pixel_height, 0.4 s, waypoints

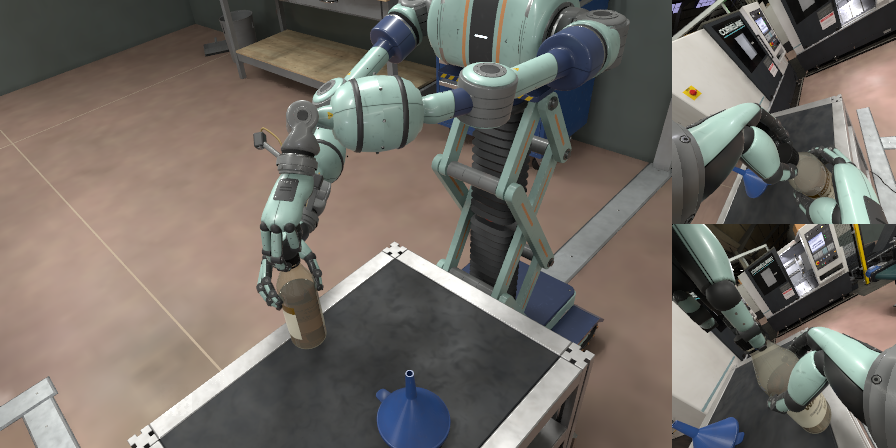R -154 651 646, 35 43 -83, -92 1 -38, 59, tips 15 11 124, 21 85 125, 4 86 125, -13 85 121. L -159 566 645, -3 99 -11, 30 11 95, 27, tips 15 -21 124, 24 -62 126, 6 -65 125, -10 -43 56. Camera 772, -8 62 78, 99 13 0

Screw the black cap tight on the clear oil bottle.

R297290122500500500485t502533493i499482498m500490498r501494500 L285255207500524500485t503467489i496517494m499515494r500500500
